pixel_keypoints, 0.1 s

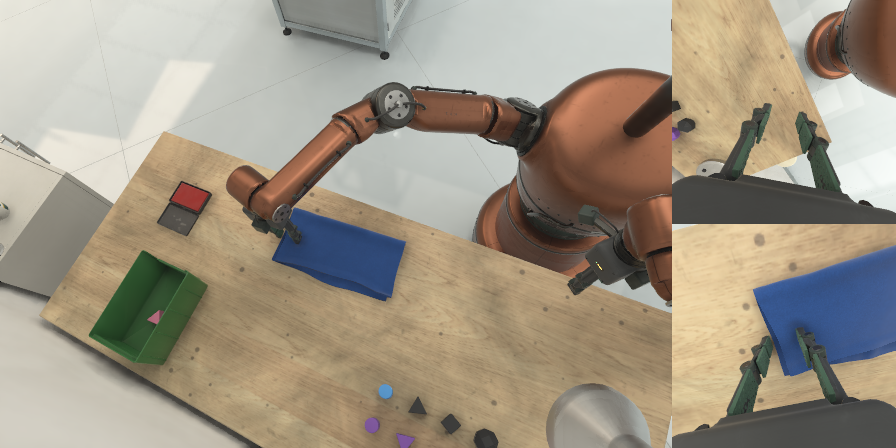R -130 27 1161, 21 40 89, 90 28 -33, 44. L 482 106 822, 16 39 91, 92 -40 1, 46. Camera 1972, -16 -38 -91

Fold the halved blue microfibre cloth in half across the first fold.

R440489503446513500461520506 L780553499
